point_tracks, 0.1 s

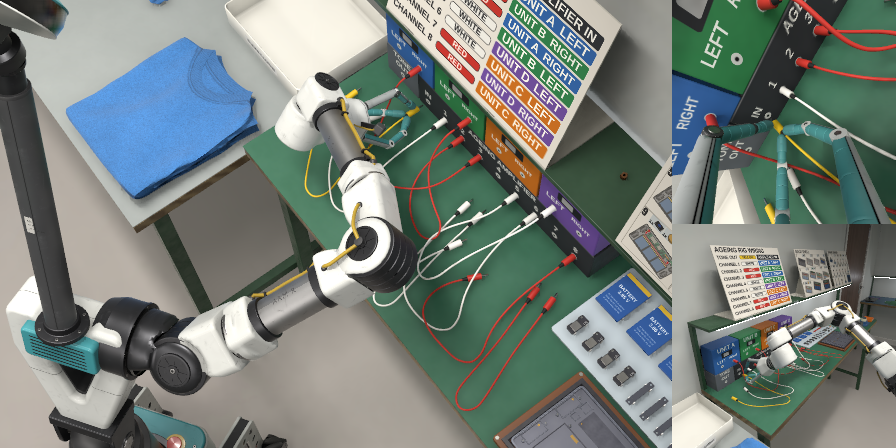R 135 -213 2123, 68 -12 73, -45 71 54, 13, tips 0 -25 200, 7 1 196, -7 0 196. Base. Camera 1829, -9 -46 -89
0: (363.3, 118.5, 2.036)
1: (407.3, 109.0, 2.114)
2: (399.2, 121.7, 2.132)
3: (0.000, -0.025, 0.200)
4: (0.007, 0.001, 0.196)
5: (-0.007, 0.000, 0.196)
base: (0.000, 0.000, 0.000)

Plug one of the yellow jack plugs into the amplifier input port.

0: (363.8, 118.2, 2.039)
1: (407.4, 108.8, 2.117)
2: (399.6, 121.0, 2.134)
4: (-0.006, 0.000, 0.192)
5: (0.006, 0.000, 0.192)
